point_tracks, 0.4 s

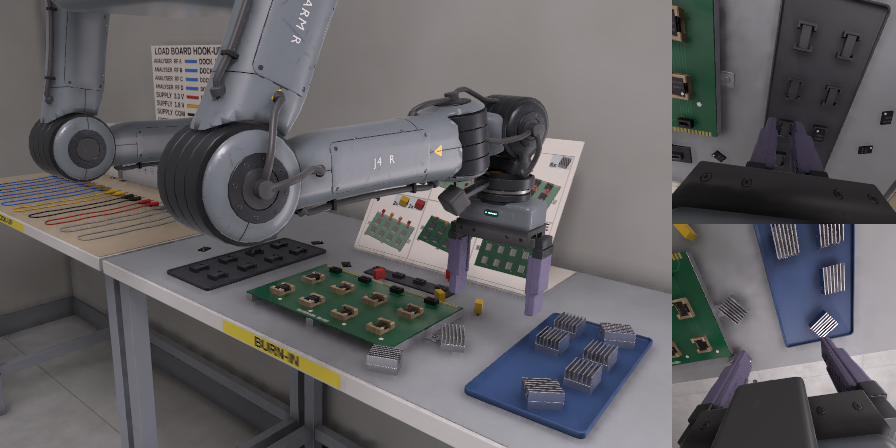R 200 86 753, -1 96 26, 74 19 -65, 94. L -142 16 1187, -1 97 26, -73 -18 65, 21. Base. Camera 403, 1 -96 -26
0: (501.3, 198.6, 0.721)
1: (454.2, 280.0, 0.790)
2: (536.5, 303.6, 0.716)
10: (262.1, 171.7, 1.156)
11: (257.0, 229.3, 1.200)
12: (270.6, 233.3, 1.173)
base: (0.000, 0.000, 0.000)

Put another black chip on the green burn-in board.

0: (501.3, 198.6, 0.721)
1: (454.1, 280.0, 0.790)
2: (536.4, 303.7, 0.716)
10: (251.4, 173.0, 1.216)
11: (246.8, 227.7, 1.262)
12: (259.5, 231.5, 1.235)
